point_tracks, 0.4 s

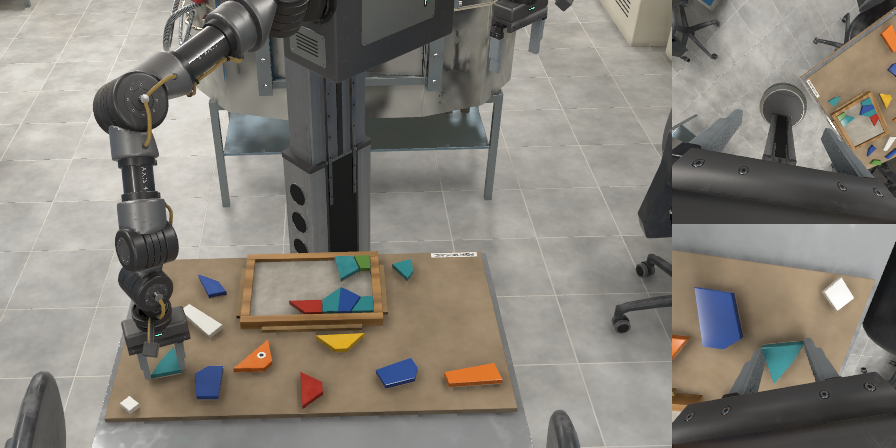R -321 266 1529, 2 79 61, -93 24 -27, 54. L 354 -331 1620, 2 79 61, -75 42 -51, 110. Base. Camera 1172, -2 -79 -61
0: (152.9, 319.5, 1.455)
1: (182.6, 360.1, 1.539)
2: (143.3, 371.3, 1.519)
10: (521.1, -2.9, 1.547)
11: (492.7, 65.9, 1.587)
12: (534.7, 45.3, 1.654)
base: (0.000, 0.000, 0.000)

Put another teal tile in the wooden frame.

0: (165.6, 297.7, 1.452)
1: (192.8, 343.3, 1.528)
2: (157.9, 347.2, 1.523)
10: (521.1, -3.1, 1.547)
11: (492.8, 65.7, 1.587)
12: (534.7, 45.1, 1.654)
